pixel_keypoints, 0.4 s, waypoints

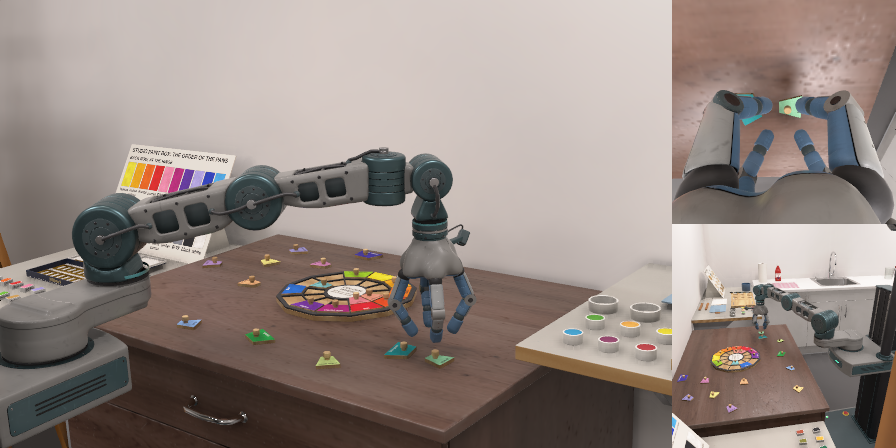R 166 174 1697, 5 97 25, 6 25 -97, 50, tips 0 -34 157, 34 0 158, 0 35 158, -35 0 158. Base. Camera 1508, -5 -97 -25

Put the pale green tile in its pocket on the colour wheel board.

R595556499594645500600667497t500501500i500500500m500499500r500500500 B500500500
